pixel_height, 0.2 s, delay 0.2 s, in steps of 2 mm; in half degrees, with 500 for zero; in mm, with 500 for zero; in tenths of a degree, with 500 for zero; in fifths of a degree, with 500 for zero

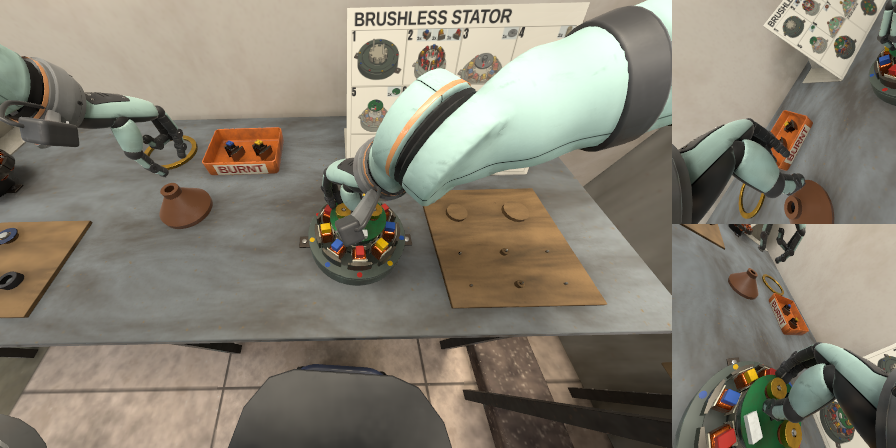R 8 284 210, 1 100 -1, -56 1 83, 31, tips 13 17 104, 20 60 105, 6 61 105. L -252 229 266, 0 100 0, -32 0 -95, 16, tips 13 -19 104, 13 -59 105, 6 -36 62. Base. Head 3 41. Camera 1231, -1 84 54, 100 2 0

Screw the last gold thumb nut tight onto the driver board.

R343208473500403501499t500500500i500499500m500500500 L170159501500500500501t500500500i500500500m500499500 B500500500 E500500
